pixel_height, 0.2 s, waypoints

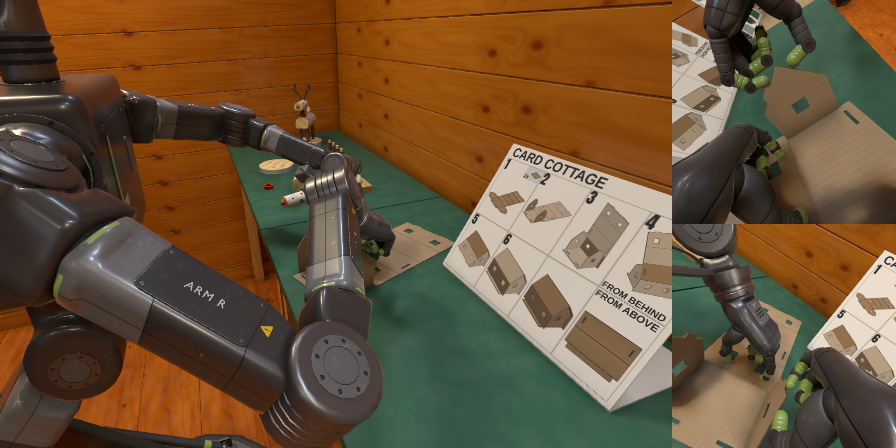R 30 410 685, -15 97 21, 78 -1 62, 15, tips 17 26 106, 17 68 107, 6 44 75, -10 40 66, -22 39 60. L 35 486 783, -8 100 -6, -63 0 78, 45, tips 15 -6 124, 15 -87 125, 6 -44 72, -10 -41 64, -21 -39 58. Base. Camera 503, -2 44 90, 100 4 0

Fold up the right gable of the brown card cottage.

R348257079499500501501t499500500i499501502m500500500r500500501l500500500 L358265009500500500503t500502500i500498500m500500500r500500499l501500499 B500500500
